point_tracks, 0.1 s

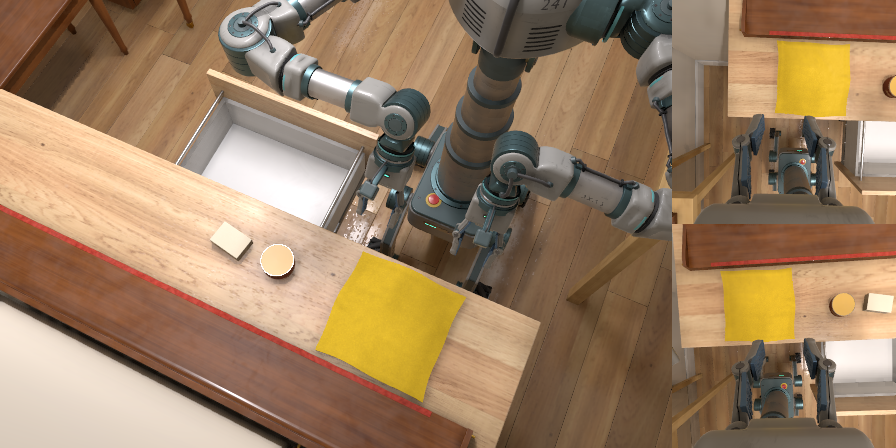R 77 -21 1139, -15 71 69, -90 -39 21, 50. L 246 51 1108, -14 70 70, -90 -39 21, 50. Base. Camera 2112, -5 -37 -93
0: (390.7, 161.0, 1.056)
1: (394.3, 218.9, 1.132)
2: (359.6, 204.0, 1.146)
10: (493.4, 203.0, 1.024)
11: (453.5, 243.7, 1.115)
12: (490.3, 259.2, 1.101)
base: (0.000, 0.000, 0.000)

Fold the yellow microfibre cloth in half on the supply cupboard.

0: (390.0, 167.5, 1.079)
1: (393.6, 223.8, 1.154)
2: (359.6, 209.1, 1.169)
10: (490.1, 208.6, 1.047)
11: (451.3, 248.1, 1.138)
12: (487.3, 263.4, 1.123)
